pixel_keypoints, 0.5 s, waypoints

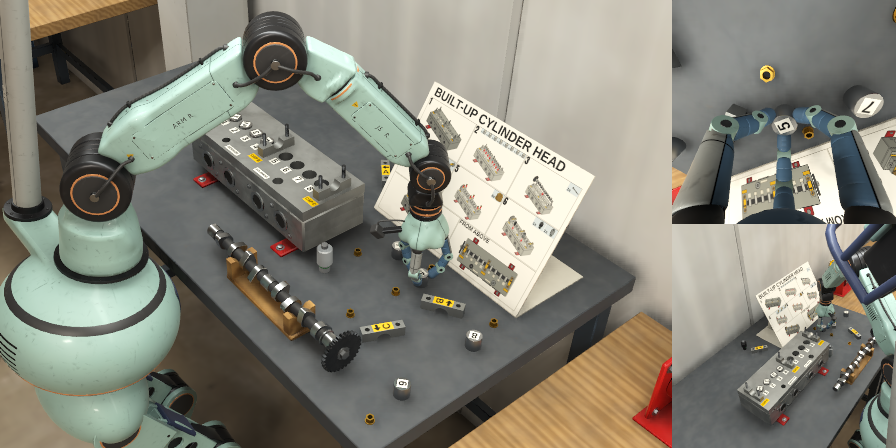R 165 95 1708, 0 78 63, 37 -58 73, 25, tips 0 -19 147, 18 10 147, -18 11 146. Base. Camera 1988, 1 -78 -62

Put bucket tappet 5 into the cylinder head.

R575429471569513475572499469t500509496i487492493m512493494
